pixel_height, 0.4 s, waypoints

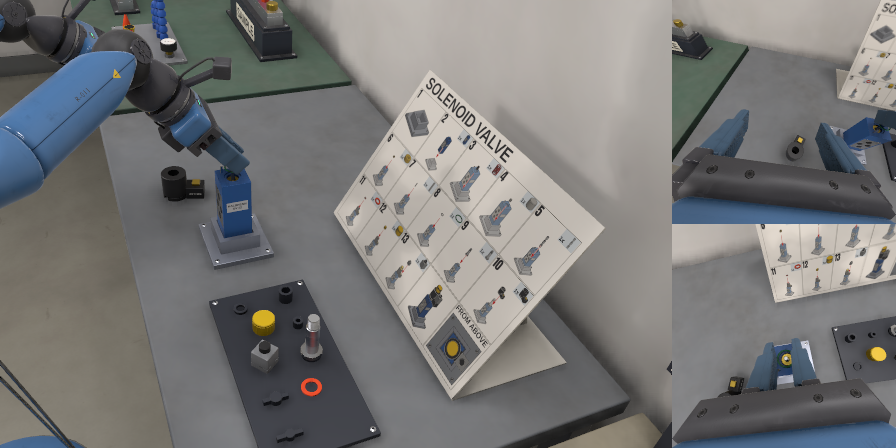R -116 540 809, 58 78 24, 37 0 -93, 23. L -279 492 960, 69 58 43, 48 8 -88, 94. Base. Camera 709, 4 63 77, 100 -7 0

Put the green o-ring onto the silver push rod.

R234165155500500500478 L145075218 B500500500
